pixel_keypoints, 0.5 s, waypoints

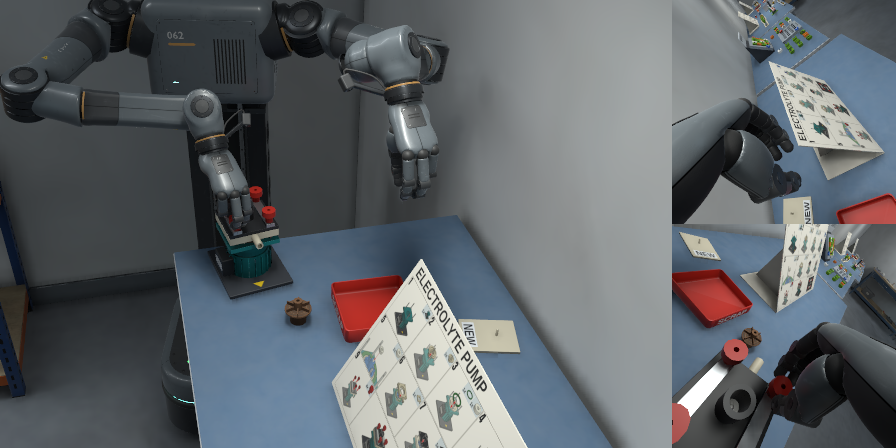R -200 -15 1557, -2 81 59, 46 53 -72, 18, tips 13 29 123, 25 63 124, 6 64 124, -13 42 57. L 114 -65 1308, -2 81 58, -34 -55 76, 24, tips 17 -26 124, 25 -67 124, 6 -67 124, -13 -41 66. Base. Camera 1066, 2 -82 -58

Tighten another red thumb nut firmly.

R396411500396481499402493502t500499500i500501500m500500501r500500500 L572346500561429501573452498t500500500i500500500r500500499 B500500500
